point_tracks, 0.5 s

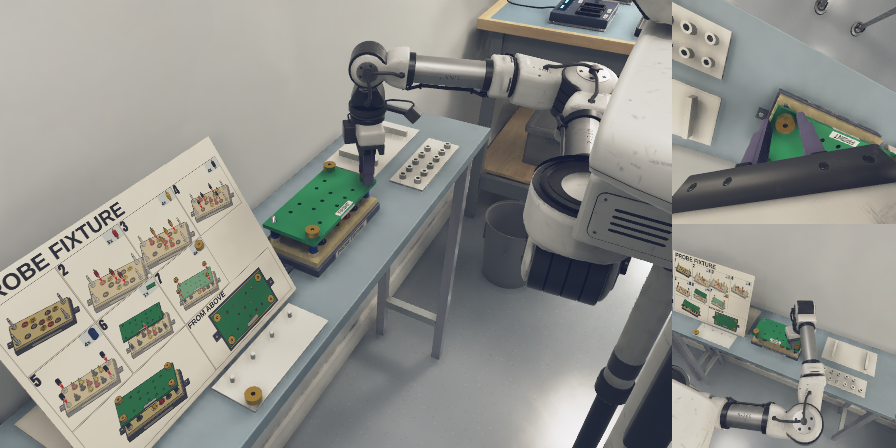R 60 -100 1138, 1 79 61, 12 61 -78, 35. Base. Camera 710, -1 -79 -61
0: (366.5, 117.4, 1.064)
1: (363.1, 164.9, 1.159)
2: (367.6, 180.1, 1.116)
base: (0.000, 0.000, 0.000)

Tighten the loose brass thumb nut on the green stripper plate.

0: (366.8, 118.1, 1.064)
1: (352.3, 170.2, 1.146)
2: (378.7, 175.8, 1.129)
